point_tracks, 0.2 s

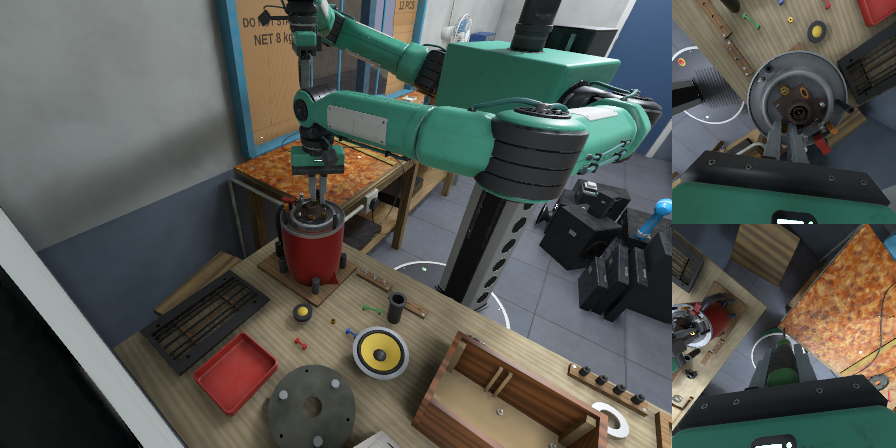R -85 -377 816, -3 79 61, -22 -60 77, 29. L -43 -61 712, -3 79 61, -99 5 -12, 9. Base. Camera 602, 4 -79 -61
0: (302.0, 29.5, 0.742)
1: (304.7, 84.7, 0.797)
2: (302.1, 80.1, 0.834)
10: (316.4, 148.5, 0.639)
11: (310.4, 197.0, 0.710)
12: (322.9, 196.5, 0.714)
base: (0.000, 0.000, 0.000)

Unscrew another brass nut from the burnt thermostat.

0: (302.0, 29.4, 0.742)
1: (303.9, 83.2, 0.807)
2: (302.8, 81.3, 0.823)
10: (316.4, 148.7, 0.638)
11: (312.9, 198.1, 0.707)
12: (320.4, 195.8, 0.716)
